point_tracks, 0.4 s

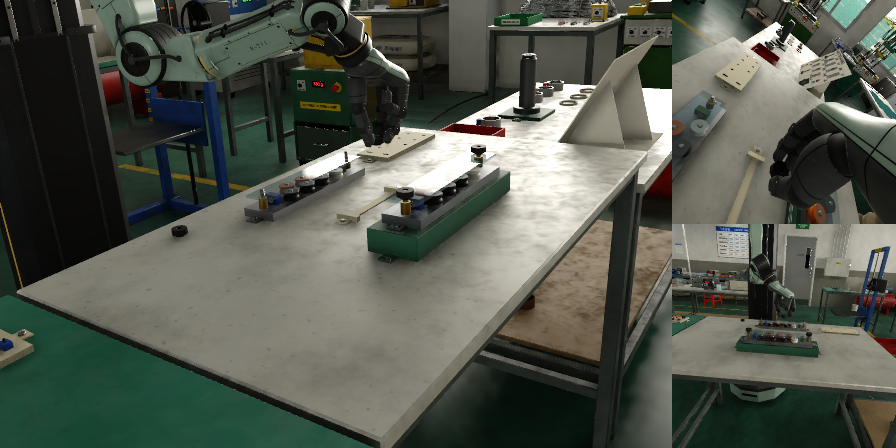R 74 -162 1208, 7 93 36, 69 -31 65, 18, tips 20 36 148, 30 74 150, 8 72 150, -13 51 67. Base. Camera 435, -6 -93 -37
0: (372.5, 65.5, 1.164)
1: (368.9, 135.5, 1.195)
2: (382.8, 130.8, 1.220)
3: (0.020, 0.036, 0.148)
4: (0.030, 0.074, 0.150)
5: (0.008, 0.072, 0.150)
6: (-0.013, 0.051, 0.067)
base: (0.000, 0.000, 0.000)

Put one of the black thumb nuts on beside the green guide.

0: (364.8, 65.6, 1.211)
1: (365.3, 132.1, 1.247)
2: (370.6, 129.0, 1.266)
3: (0.020, 0.050, 0.144)
4: (0.029, 0.067, 0.148)
5: (0.007, 0.066, 0.147)
6: (-0.013, 0.050, 0.068)
